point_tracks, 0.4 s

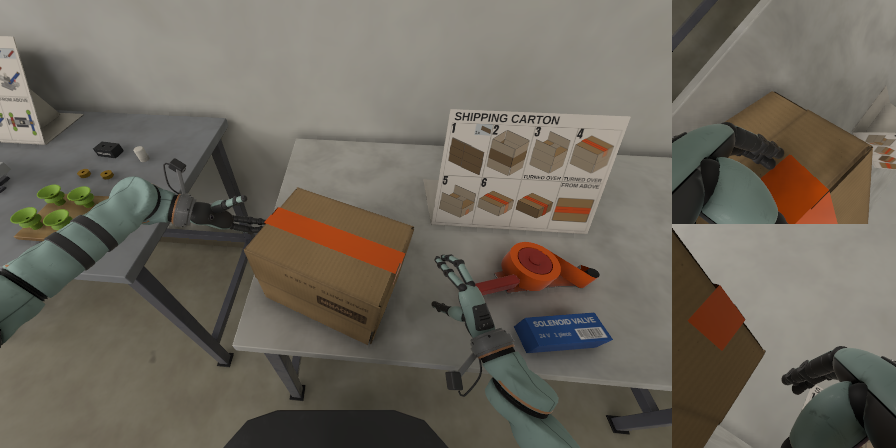R 198 113 549, -36 -26 90, 2 -96 -27, 81, tips 13 -9 104, 18 86 105, 3 88 105. L -165 -23 579, 98 -10 -18, -21 -49 -85, 81, tips 13 11 103, 18 -89 104, 4 -89 105. Base. Head 0 45. Camera 620, 0 -64 -77
0: (491.1, 316.5, 0.441)
1: (435.1, 305.2, 0.562)
2: (441.1, 257.7, 0.535)
3: (0.013, -0.009, 0.104)
4: (0.018, 0.086, 0.105)
5: (0.003, 0.088, 0.105)
10: (200.6, 217.9, 0.601)
11: (241.3, 197.8, 0.536)
12: (263.8, 223.8, 0.621)
13: (0.013, 0.011, 0.103)
14: (0.018, -0.089, 0.104)
15: (0.004, -0.089, 0.105)
base: (0.000, 0.000, 0.000)
head: (-0.001, 0.781)

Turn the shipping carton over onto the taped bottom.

0: (484.7, 321.1, 0.457)
1: (411.8, 305.4, 0.549)
2: (428.3, 259.3, 0.517)
3: (0.013, -0.010, 0.103)
4: (0.018, 0.088, 0.104)
5: (0.004, 0.090, 0.105)
10: (200.6, 217.9, 0.601)
11: (241.4, 197.8, 0.536)
12: (263.9, 223.8, 0.621)
13: (0.013, 0.011, 0.104)
14: (0.018, -0.090, 0.104)
